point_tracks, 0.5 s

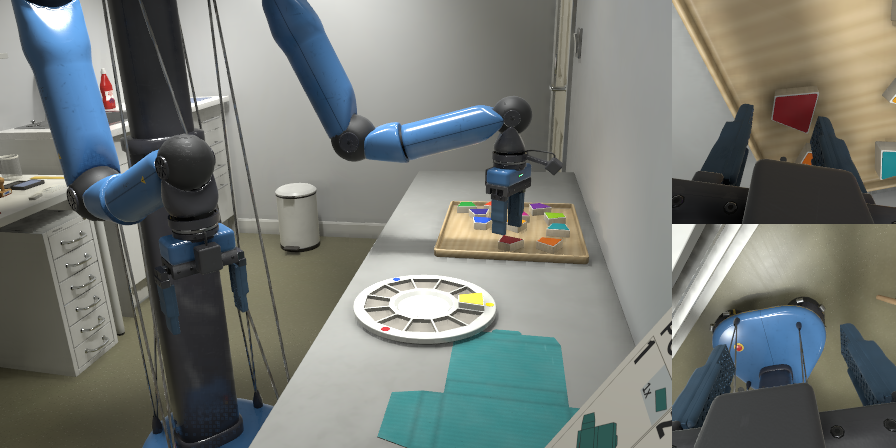R -187 129 855, 6 94 32, -83 23 -51, 94. L 354 1 1212, 5 95 32, 70 -26 66, 52. Camera 474, -6 -94 -32
0: (195.5, 234.0, 0.816)
1: (242.5, 299.7, 0.884)
2: (168.8, 323.6, 0.826)
10: (508.5, 166.6, 1.174)
11: (514.9, 218.7, 1.236)
12: (496.9, 228.0, 1.189)

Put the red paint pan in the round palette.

0: (195.3, 233.8, 0.816)
1: (242.4, 299.6, 0.884)
2: (168.6, 323.5, 0.826)
10: (509.1, 169.1, 1.184)
11: (515.5, 220.6, 1.246)
12: (498.6, 230.2, 1.198)
